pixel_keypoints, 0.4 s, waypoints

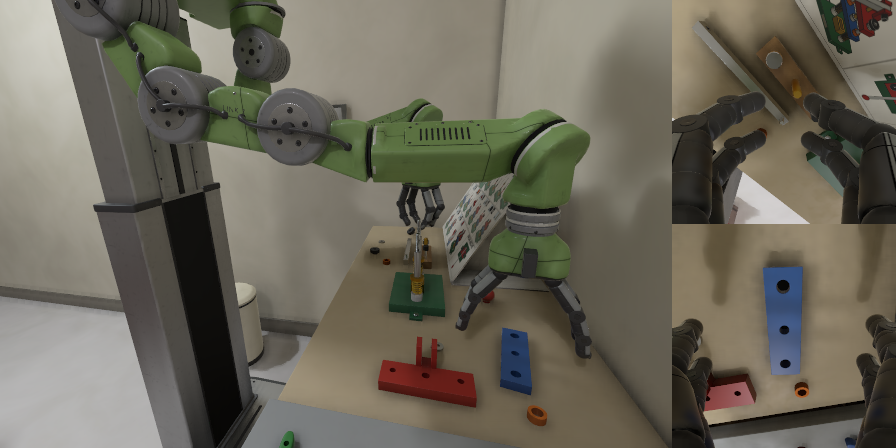R 264 150 455, 6 96 28, 88 9 -46, 126, tips 18 -73 147, 18 74 147, -18 73 147, -18 -74 146. L 218 -8 817, 5 96 28, 56 21 -80, 30, tips 19 23 146, 18 -23 147, -18 -23 146, -18 23 146. Base. Camera 345, -6 -96 -28

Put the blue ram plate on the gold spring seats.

R689541501632642492733673511t500513500i500488500m500488500r500513500 L583425500590498496574491504t500500500i500500500m500500500r500500500 B500500500
